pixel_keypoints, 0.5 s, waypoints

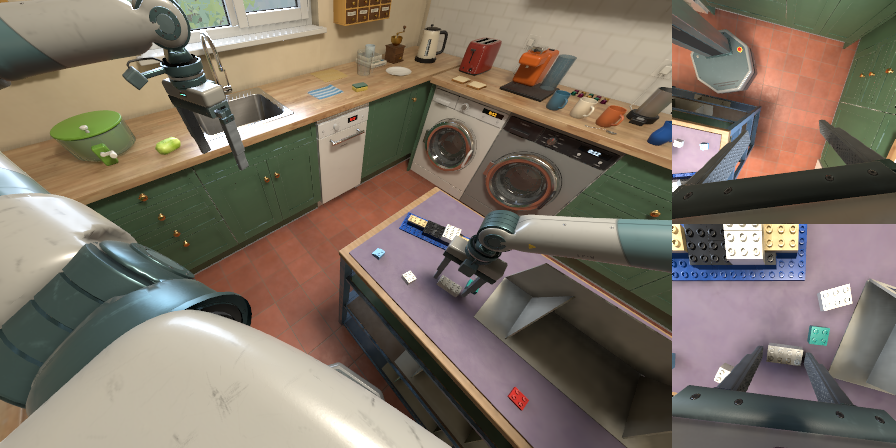R 349 178 678, 0 63 77, 75 52 -42, 76. L -289 -175 572, 0 63 77, -86 -39 32, 128. Base. Camera 1537, 0 -63 -78

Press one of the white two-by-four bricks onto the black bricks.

R631559510598574509628602509 L365324499368384499408410499 B500500500
